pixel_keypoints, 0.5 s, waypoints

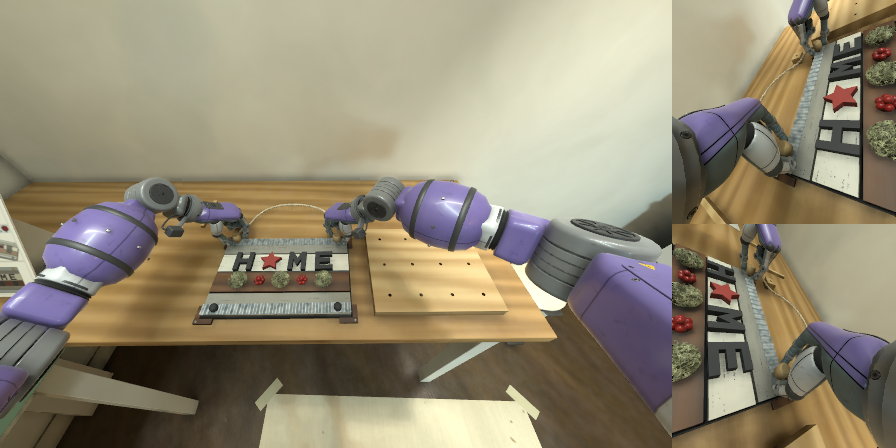R 4 37 632, -2 66 75, -77 -48 41, 15, tips 15 27 124, 16 68 125, 6 45 64, -11 43 57. L -278 38 629, 0 68 73, -76 48 -45, 15, tips 16 -26 124, 17 -68 126, 6 -45 64, -10 -43 57. Base. Head 0 47. Camera 500, 0 -69 -73

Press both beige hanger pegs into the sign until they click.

R502467488506521485495509492t500497500i499500500m500499510r501498508 L384467487392522485407510491t499502500i499497499m500501510r500502508 B500500500 E500500
